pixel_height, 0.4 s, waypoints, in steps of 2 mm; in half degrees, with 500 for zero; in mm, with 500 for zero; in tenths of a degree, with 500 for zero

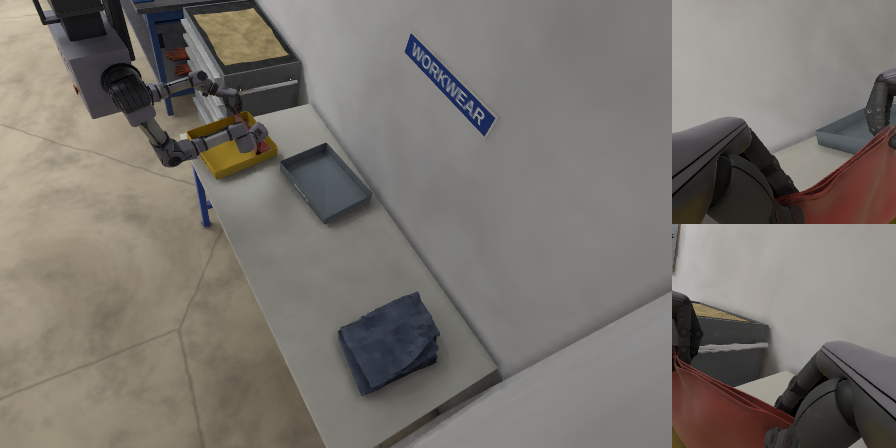R -168 1468 1525, -13 82 56, 57 -40 72, 2, tips 15 31 124, 21 49 125, 5 48 126, -11 47 122, -28 48 110. L -267 1467 1668, 48 82 -32, -87 41 -27, 2, tips 15 -30 124, 20 -47 124, 5 -47 125, -11 -47 122, -28 -48 109. Base. Camera 2415, 13 81 57, 99 -16 0

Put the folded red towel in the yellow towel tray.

R239148437496508491498t501510497i499493497m500496498r500500500l500501500 L223126438511493502498t500489497i500505498m500503498r500500500
